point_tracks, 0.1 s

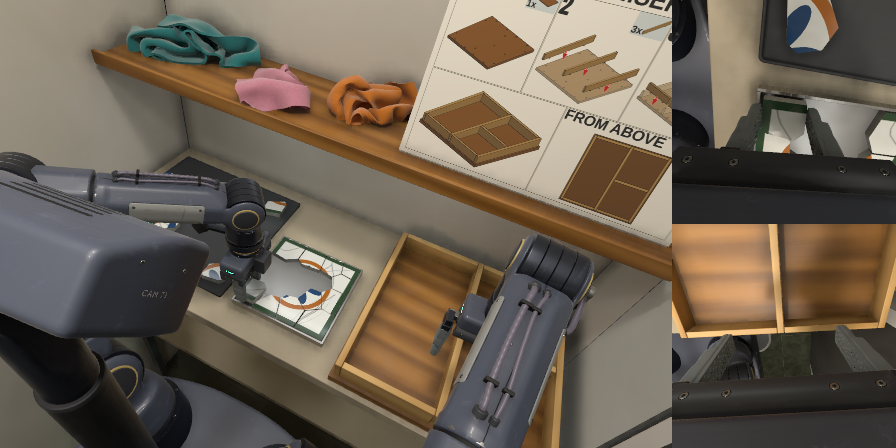R 209 210 600, -12 71 70, 91 36 -21, 110. L -179 125 815, -12 70 70, 36 -63 69, 48. Base. Camera 717, 12 -70 -70
0: (507.5, 320.0, 0.516)
1: (432.7, 344.1, 0.614)
2: (517.4, 382.0, 0.586)
10: (245.3, 245.4, 0.731)
11: (255.8, 272.5, 0.838)
12: (238.8, 296.9, 0.791)
base: (0.000, 0.000, 0.000)

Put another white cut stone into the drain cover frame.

0: (507.4, 320.1, 0.516)
1: (432.6, 344.1, 0.614)
2: (517.4, 382.0, 0.586)
10: (245.3, 246.3, 0.732)
11: (255.3, 273.8, 0.838)
12: (239.3, 297.0, 0.794)
